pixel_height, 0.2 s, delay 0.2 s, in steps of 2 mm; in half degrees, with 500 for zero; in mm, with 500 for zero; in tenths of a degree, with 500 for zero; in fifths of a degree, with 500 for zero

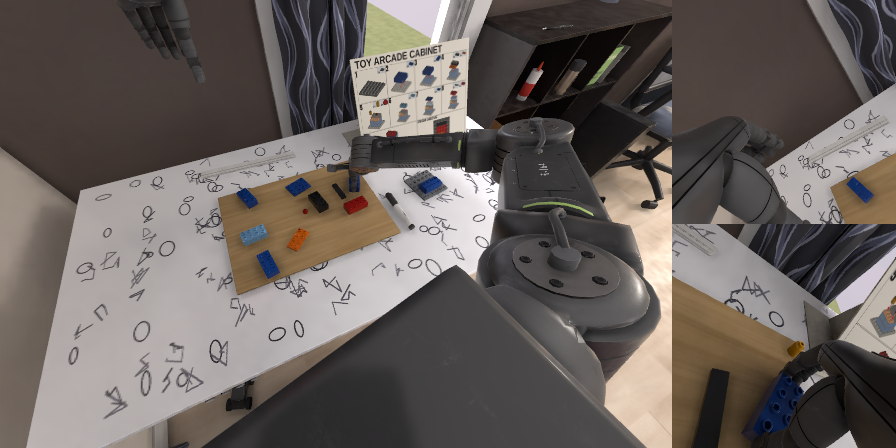R 54 541 543, 0 100 0, 0 0 100, 57, tips 14 7 105, 19 77 106, 4 76 105, -8 34 50, -18 33 45. L -212 157 397, 0 100 0, 55 0 -84, 81, tips 13 10 103, 18 -89 104, 3 -90 105, -11 -90 102, -24 -88 86. Base. Head -33 55. Camera 1278, 0 82 58, 100 0 0

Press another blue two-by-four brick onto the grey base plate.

R353177375500500500485t502542488i499481499m500473494r500501497l500501498 L188061560
